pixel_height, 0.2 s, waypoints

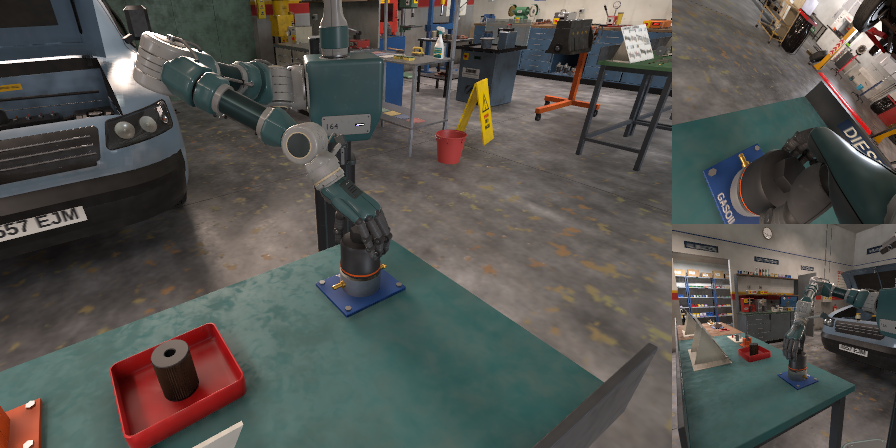R 36 418 649, 0 100 0, 88 0 -48, 76, tips 16 -1 124, 21 91 125, 4 90 125, -13 89 122, -28 91 108. Base. Camera 531, -2 50 87, 100 3 0

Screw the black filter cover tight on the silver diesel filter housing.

R359242113500526501484t500526502i499488501m500496499r500499500l500500500 B500500500
